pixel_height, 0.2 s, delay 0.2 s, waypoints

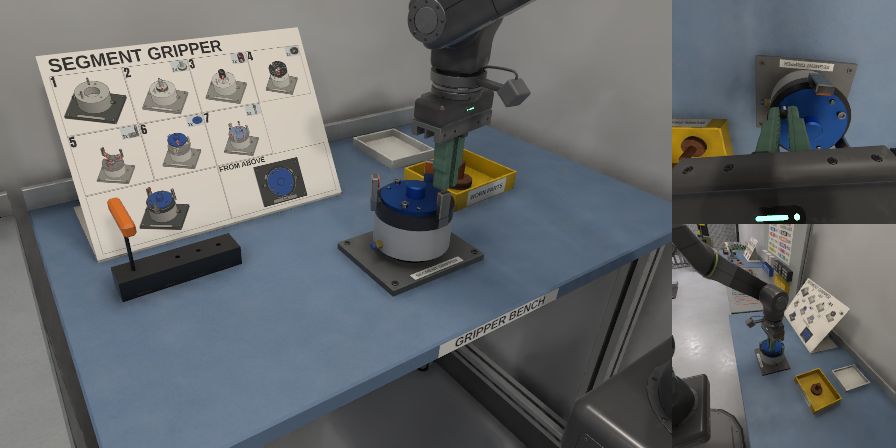R 156 332 687, 0 100 0, -74 0 -67, 9. Base. Camera 459, 1 51 86, 100 -1 0

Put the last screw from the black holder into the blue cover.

R444183119500555500491 B500500500
